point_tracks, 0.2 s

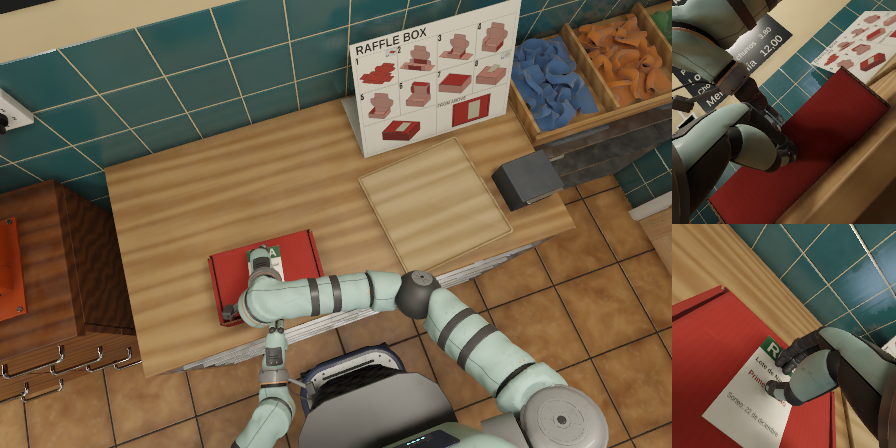R -163 99 934, -1 26 96, -19 -95 26, 19, tips 13 26 104, 18 58 105, 3 57 105. L -129 213 940, -6 -54 84, 4 84 54, 0, tips 11 -36 104, 16 -41 105, 3 -39 104. Base. Camera 1010, 1 -30 -95
0: (253.7, 256.6, 0.818)
1: (264.4, 274.9, 0.929)
2: (261.8, 258.1, 0.939)
3: (0.013, 0.026, 0.104)
4: (0.018, 0.058, 0.105)
5: (0.003, 0.057, 0.105)
10: (275.3, 359.0, 0.839)
11: (278.9, 319.3, 0.945)
12: (277.9, 313.0, 0.935)
13: (0.011, -0.036, 0.104)
14: (0.016, -0.041, 0.105)
15: (0.003, -0.039, 0.104)
base: (0.000, 0.000, 0.000)

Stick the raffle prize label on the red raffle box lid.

0: (254.1, 257.0, 0.823)
1: (265.3, 277.6, 0.932)
2: (262.2, 257.0, 0.945)
3: (0.013, 0.018, 0.105)
5: (0.003, 0.060, 0.106)
10: (275.2, 358.6, 0.839)
11: (278.8, 319.1, 0.946)
12: (277.7, 312.8, 0.935)
13: (0.015, -0.054, 0.096)
14: (0.017, -0.028, 0.099)
15: (0.004, -0.036, 0.102)
